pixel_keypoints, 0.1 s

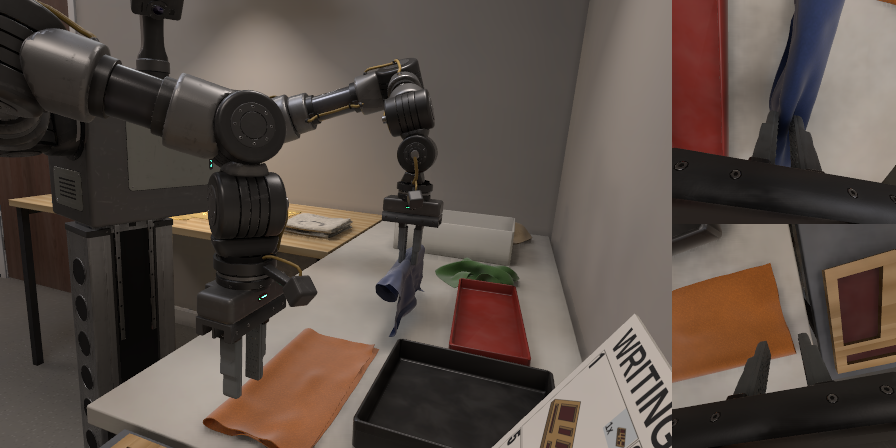R -110 182 531, -6 97 22, -41 17 -89, 33. L 146 68 901, -5 98 22, -93 -13 35, 14. Base. Camera 1161, 5 -97 -22

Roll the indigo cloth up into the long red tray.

R423581518433706518410737519 L577459519566543517577546522 B500500488
